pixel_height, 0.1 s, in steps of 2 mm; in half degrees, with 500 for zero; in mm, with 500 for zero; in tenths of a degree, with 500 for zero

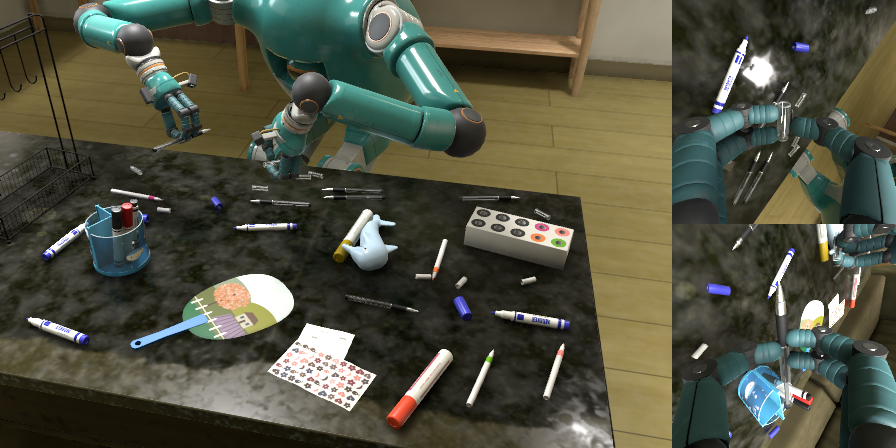R -301 650 1252, 49 71 -50, 50 -70 -51, 3, tips 0 -10 128, 12 9 130, -12 10 129. L -130 686 1211, -38 84 38, -41 -52 75, 10, tips 0 15 129, 12 -13 130, -12 -12 130. Base. Camera 1277, 0 57 82, 100 0 0

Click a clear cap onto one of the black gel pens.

R192138313500500500497t500514491i500487492m500488493 L254147302512491503490t500497499i500502499m500502499 B500500500
